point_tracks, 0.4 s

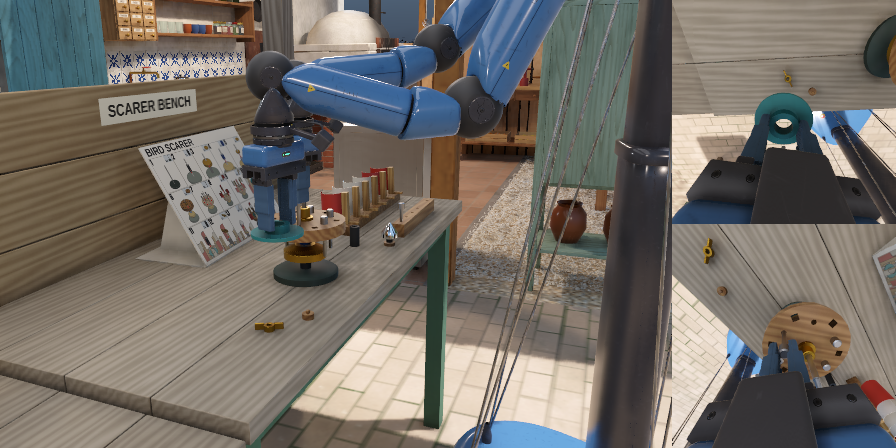R -75 -57 1208, 2 96 27, -65 -20 74, 15. L -95 -7 976, 2 96 28, 60 -23 77, 40. Base. Camera 464, -2 -96 -27
0: (295.2, 133.9, 1.175)
1: (302.5, 195.8, 1.195)
2: (292.1, 193.0, 1.220)
10: (272.7, 143.9, 0.943)
11: (288.3, 214.3, 0.999)
12: (263.1, 222.7, 0.953)
base: (0.000, 0.000, 0.000)

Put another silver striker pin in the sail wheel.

0: (295.4, 138.8, 1.178)
1: (301.6, 200.2, 1.201)
2: (293.3, 197.8, 1.221)
10: (272.8, 143.7, 0.943)
11: (286.3, 214.8, 0.995)
12: (265.5, 221.7, 0.957)
